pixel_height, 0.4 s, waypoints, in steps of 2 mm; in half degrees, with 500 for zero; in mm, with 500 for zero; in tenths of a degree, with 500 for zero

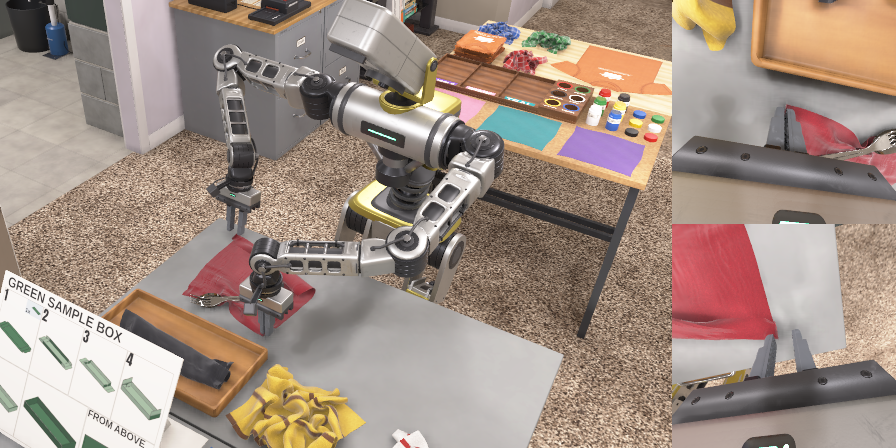R -212 1109 1466, -9 99 -14, -86 0 52, 23. L -101 1112 1102, 0 100 0, -86 0 51, 3. Base. Camera 1952, 3 59 80, 100 -5 0

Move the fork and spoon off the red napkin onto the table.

R230218442500500500503 L266328420508500513504 B500500500
